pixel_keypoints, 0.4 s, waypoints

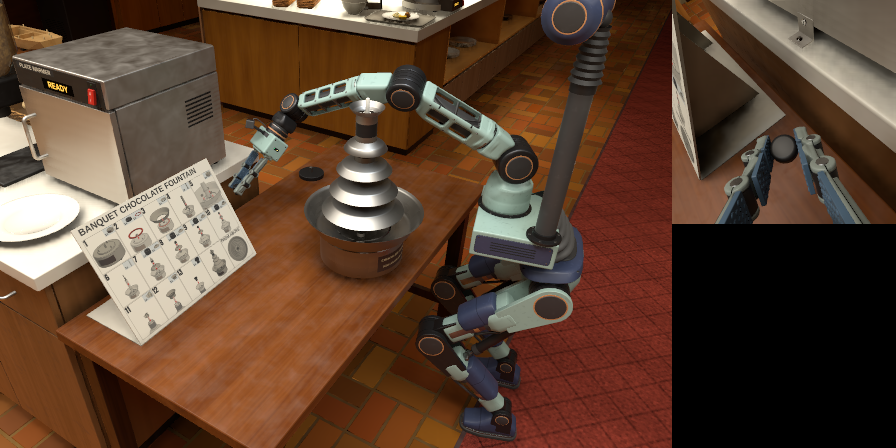R -288 -115 1615, -60 79 8, -53 -47 71, 26. Base. Camera 923, 1 -84 -54

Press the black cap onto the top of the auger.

R447327462427383462421377456 B500500500
